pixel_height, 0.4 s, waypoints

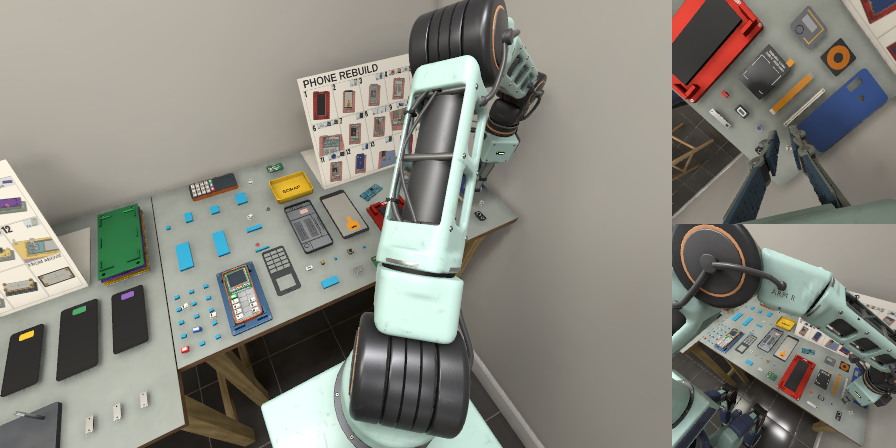R 363 597 596, 0 100 0, 5 0 100, 20. Base. Camera 660, 0 79 62, 100 0 0

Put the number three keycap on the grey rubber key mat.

R481195028500538500500 B500500500
